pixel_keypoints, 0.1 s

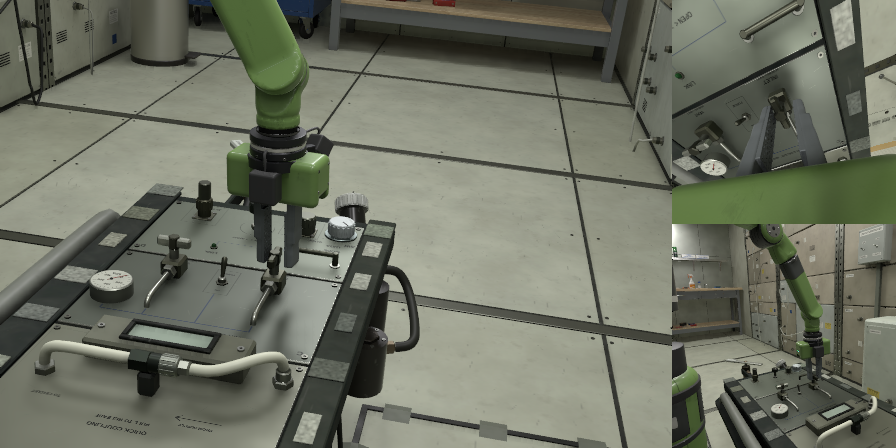R -70 47 1019, -3 91 40, 94 17 -31, 24. Camera 497, 8 -91 -41

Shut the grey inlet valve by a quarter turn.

R442417500434555496449559504
